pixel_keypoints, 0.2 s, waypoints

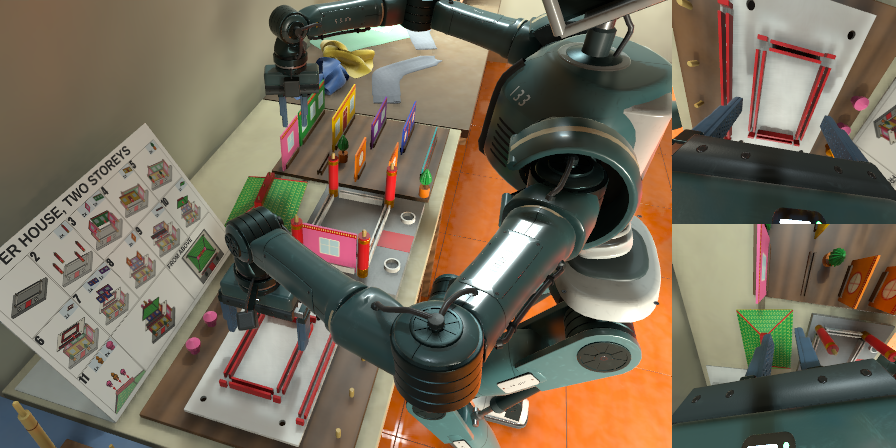R -91 -228 1157, 1 76 65, 100 -5 4, 30. L -108 171 836, 0 75 66, -95 -20 23, 110. Base. Camera 749, 0 -76 -65

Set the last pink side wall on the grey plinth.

R452255528444330529465331524
